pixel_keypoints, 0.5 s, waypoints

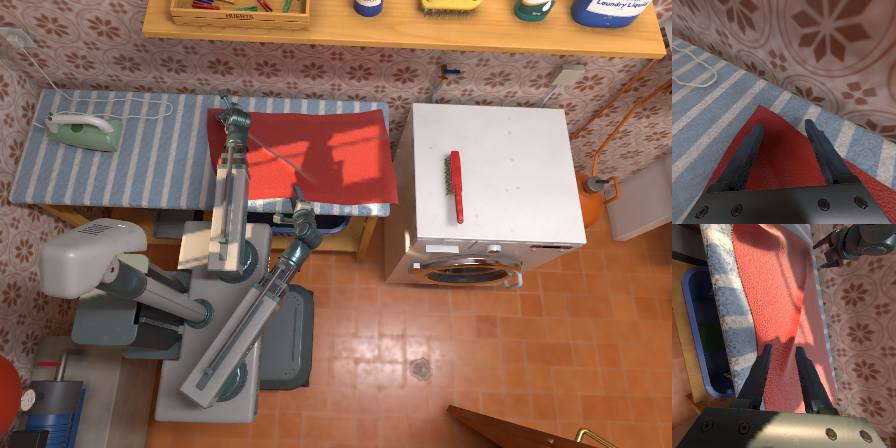R -140 -100 1434, -25 -57 78, 31 -82 -49, 34. L -414 -426 1568, -41 -37 83, 82 -55 16, 60. Camera 1400, 2 -33 -95

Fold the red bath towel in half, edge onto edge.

R463476505451458507475437508 L423340498435323498410332503
